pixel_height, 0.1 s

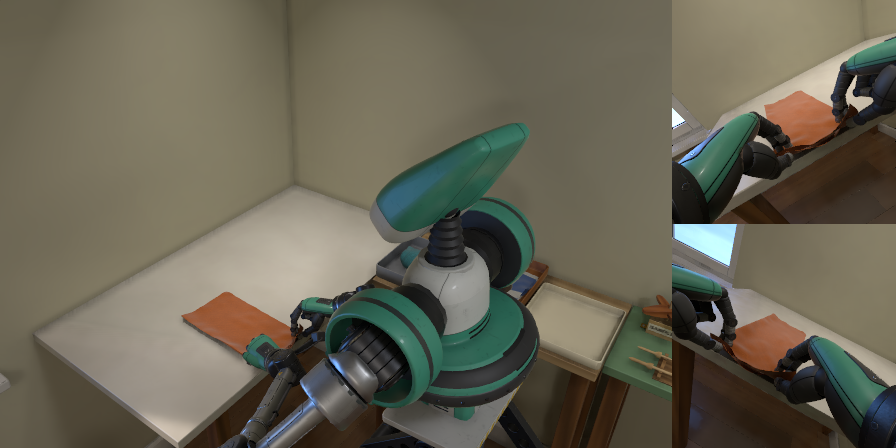R -100 1047 1189, -44 89 -6, -80 -36 48, 0, tips 16 41 123, 24 56 125, 6 56 124, -10 43 56, -22 42 51. L -174 1048 1093, -7 89 45, 68 37 -64, 0, tips 16 -42 123, 24 -56 125, 6 -56 124, -10 -43 56, -22 -42 51. Base. Camera 1072, 0 51 86, 100 0 0

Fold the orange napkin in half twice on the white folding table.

R298326047500500499500t500512496i499493498m500494497r500500500l500500500 L266352046499501499500t500497499i500503499m500503500r500499499l500500500 B500500500
